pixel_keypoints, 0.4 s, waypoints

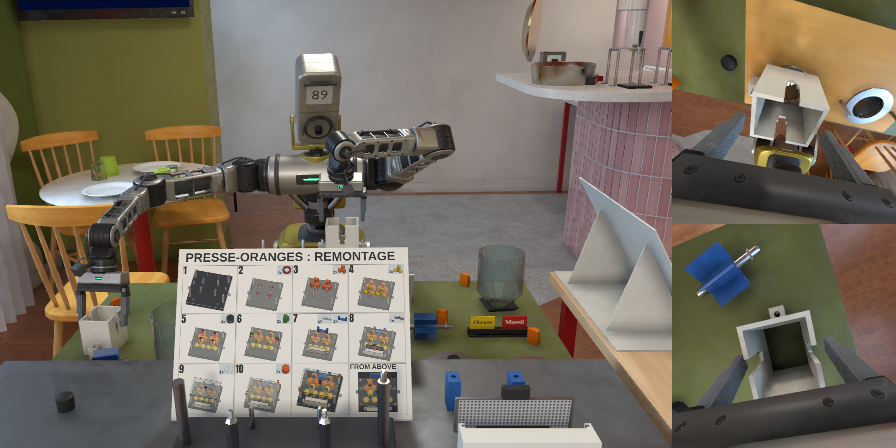R -573 237 1516, -2 100 2, -99 -2 12, 98. L 16 -21 1623, 3 80 59, -100 1 3, 97. Base. Camera 762, -2 -95 -31

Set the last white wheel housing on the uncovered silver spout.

R270585507294658507248656507 L504427499483485499527484499 B500500500
